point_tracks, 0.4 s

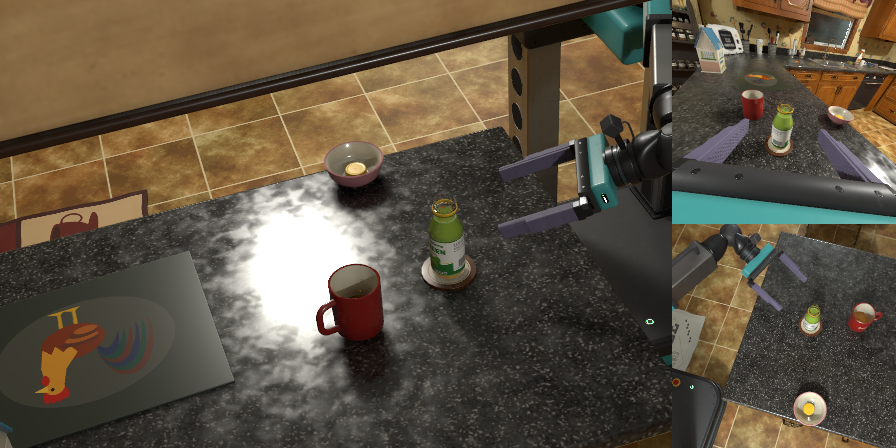R 268 -37 1745, -87 29 39, 12 -66 75, 128. Camera 1283, -11 -76 -65
0: (581.2, 176.1, 1.697)
1: (507.0, 231.0, 1.689)
2: (507.4, 170.1, 1.800)

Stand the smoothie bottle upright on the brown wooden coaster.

done
